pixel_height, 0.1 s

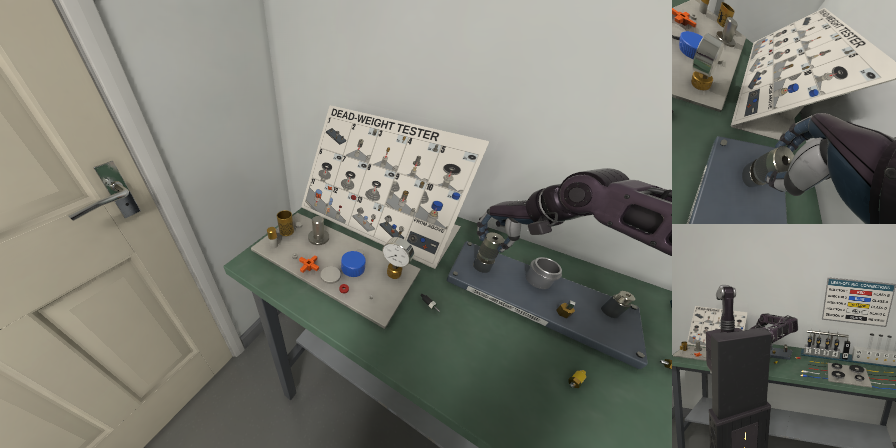R 329 403 431, 3 100 1, -43 0 90, 28, tips 13 19 104, 20 58 105, 5 60 105, -8 35 47, -18 35 43. Base. Head -7 40. Camera 506, 0 64 77, 100 0 0

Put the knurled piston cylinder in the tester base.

R491242098500500500485t502519494i499490497m500489496r500500500l500500500 B500500500
